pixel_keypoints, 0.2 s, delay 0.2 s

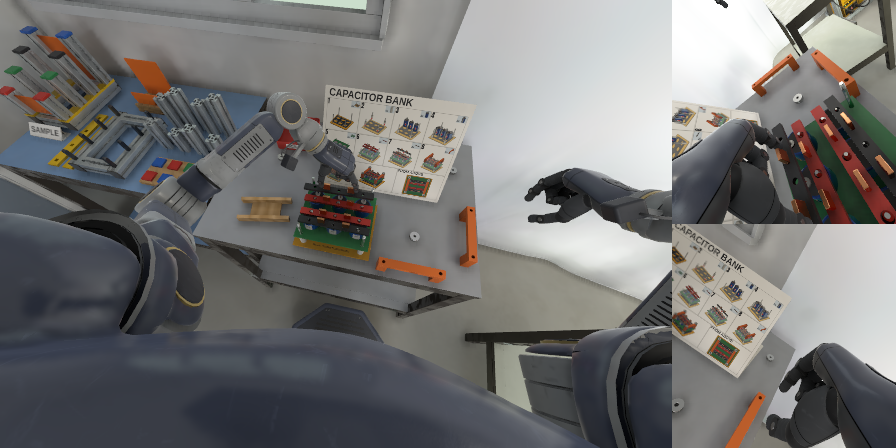R 392 -34 444, -13 30 95, 11 -94 31, 16, tips 14 25 124, 15 69 125, 7 43 74, -10 40 66, -22 40 59. L 8 -106 626, 0 45 89, -98 -16 9, 58, tips 15 2 125, 15 -97 126, 6 -45 63, -10 -42 56, -22 -41 51. Base. Head 12 63. Camera 661, 0 -45 -89

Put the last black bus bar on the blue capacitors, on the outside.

R773428500697484502694463498t499500500i500500500m500500500r500500500l501500499 L505397502493440501515446502t501475501i500524502m500500500r500500500l501500500 B500500500 E499500
